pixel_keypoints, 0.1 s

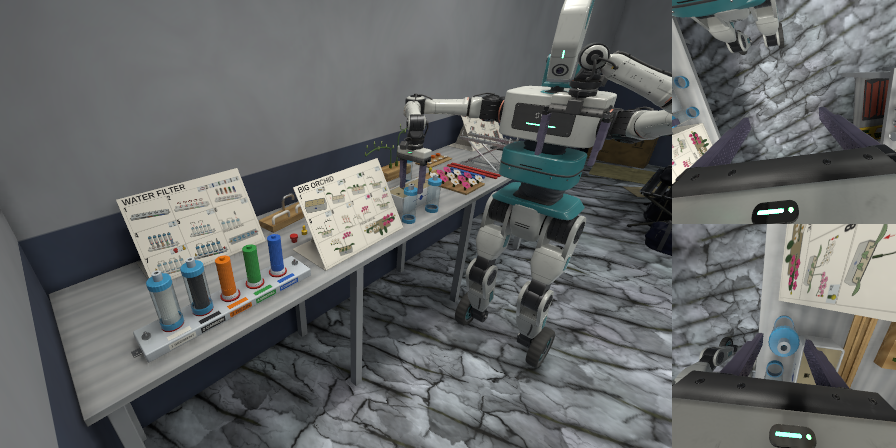R 305 -147 1430, 3 88 48, -67 -34 66, 76. L 656 -197 1016, 2 88 48, 67 34 -66, 128. Base. Camera 1516, -2 -88 -48

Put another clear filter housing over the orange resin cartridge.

R576408506583455506564445505 L738333500 B500500500
